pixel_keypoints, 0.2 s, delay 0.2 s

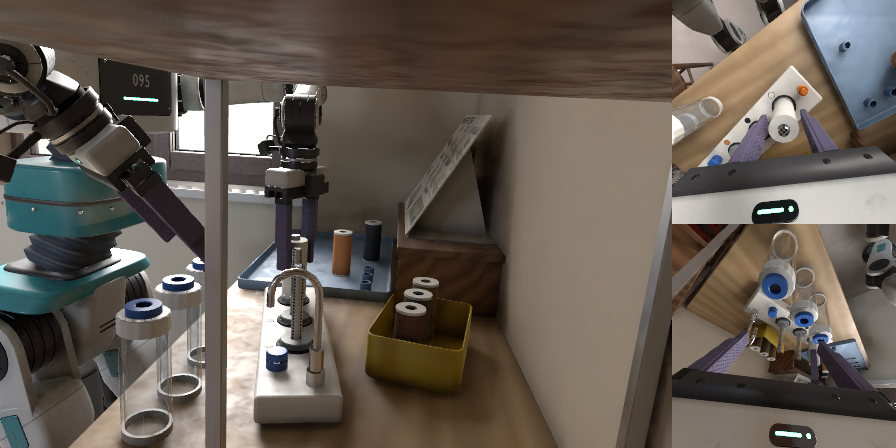R -180 22 611, 46 69 56, -62 -20 76, 128. L -73 64 906, -5 98 21, 52 -16 84, 60. Base. Camera 381, 5 -98 -21

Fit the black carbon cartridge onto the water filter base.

R283415500 L462427492473519493447532492 B500500500
